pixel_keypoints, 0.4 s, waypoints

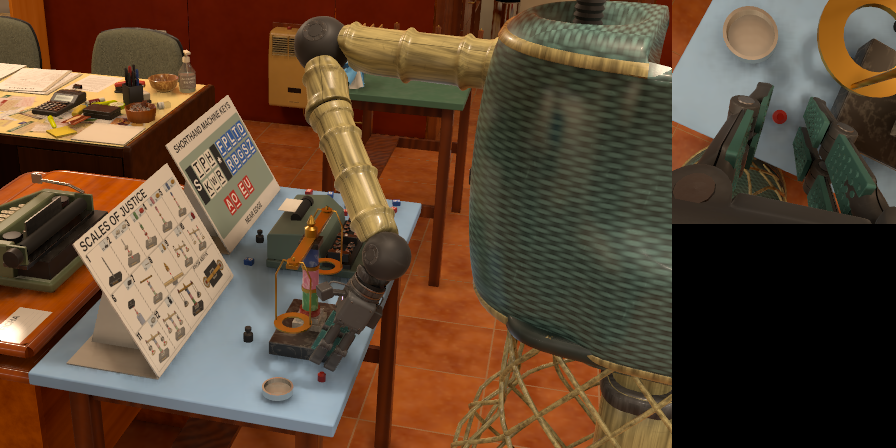R -18 239 1689, -47 79 40, 5 -42 90, 31. Base. Camera 997, 3 -91 -42

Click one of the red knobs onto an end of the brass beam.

R510641510480723510481699509 B500500500
